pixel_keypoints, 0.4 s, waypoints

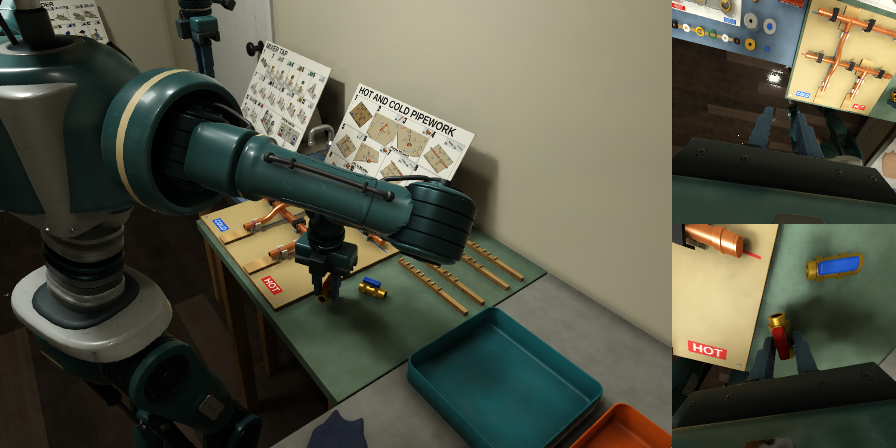R -19 135 918, -1 82 58, 92 24 -32, 26. L -298 -351 1049, 0 82 58, 57 48 -67, 30. Base. Camera 683, 1 -82 -58

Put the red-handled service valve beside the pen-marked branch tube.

R476514508472585500482584516 L361187500374275500366267500 B500500500
